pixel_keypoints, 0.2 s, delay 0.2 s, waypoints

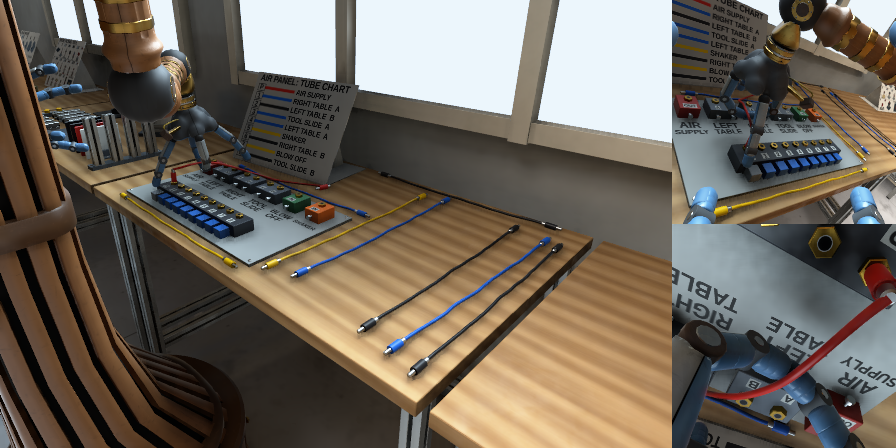R -364 -151 1321, 15 85 50, -46 -39 80, 0, tips 0 -7 162, 134 -1 167, 1 7 162, -123 0 173. L -664 -279 1168, 98 -10 16, 4 -71 -70, 195, tips 0 110 179, 110 0 179, 0 -109 179, -109 0 179. Camera 505, 0 -90 -44

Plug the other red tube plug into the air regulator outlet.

R368343505381406506380403505t500502499i489501507m499497498r501500500 L179335500215269501246384501t500501500i500500501m500500500r499500500
